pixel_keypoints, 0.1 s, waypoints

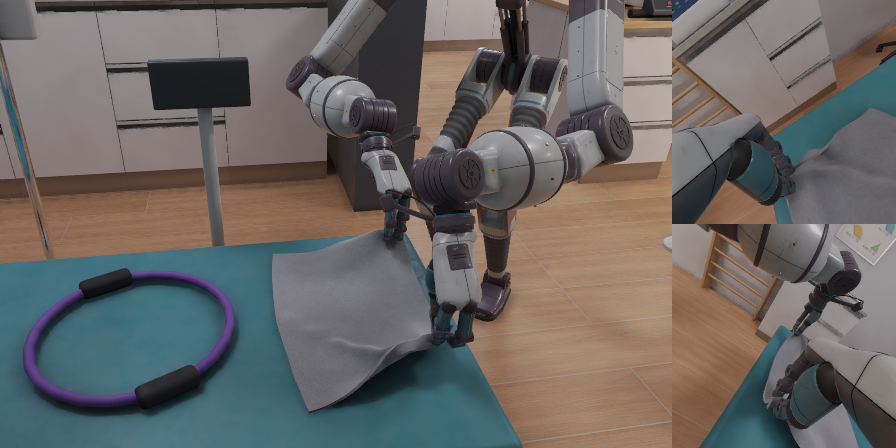R 121 16 1215, 1 94 34, 16 34 -93, 0, tips 22 43 154, 33 62 155, 6 61 155. L 173 177 930, -2 83 56, -17 -56 81, 1, tips 23 -41 154, 32 -61 155, 6 -63 155. Camera 688, 1 -87 -49

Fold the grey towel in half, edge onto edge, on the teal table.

R555395469552475479554481480t501524491i496485494m501493496 L619533471607620471610630475t500474491i497515493m501508496
